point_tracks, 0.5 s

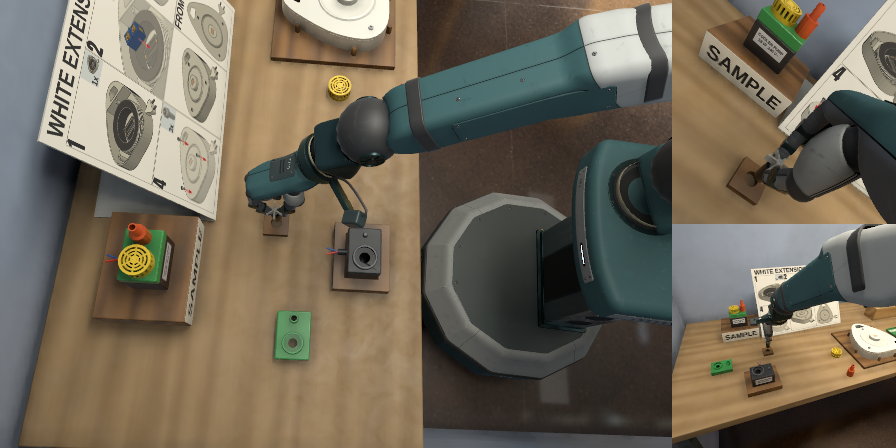R -91 -22 740, -8 38 92, -100 -6 -6, 1, tips 15 36 124, 16 59 125, 6 45 63. Camera 769, 7 -31 -95
0: (271.4, 171.2, 0.630)
1: (281.8, 209.3, 0.741)
2: (267.6, 208.3, 0.740)
3: (0.015, 0.036, 0.124)
4: (0.016, 0.059, 0.125)
5: (0.006, 0.045, 0.063)

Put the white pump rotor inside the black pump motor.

0: (291.4, 177.5, 0.613)
1: (298.8, 214.9, 0.725)
2: (285.3, 214.5, 0.723)
3: (0.016, 0.044, 0.122)
4: (0.017, 0.051, 0.122)
